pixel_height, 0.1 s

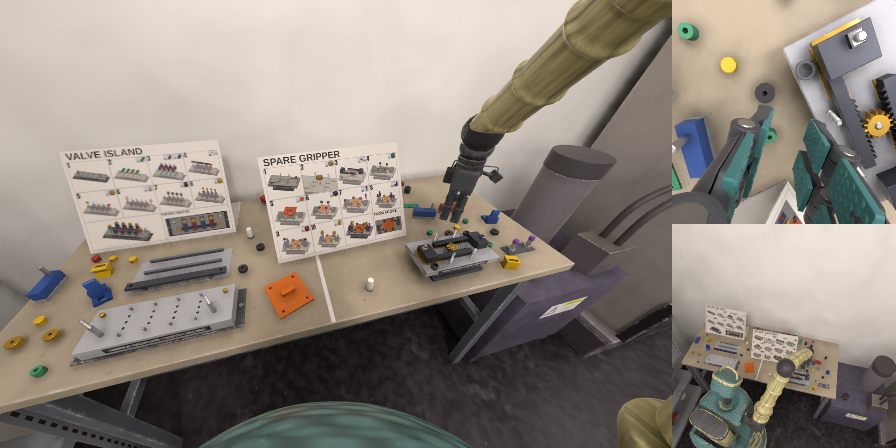R 343 391 543, 0 100 -1, -48 -1 -88, 30. Base. Camera 502, 0 63 78, 100 0 0

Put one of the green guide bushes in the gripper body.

R437209098501537500500 B500500500
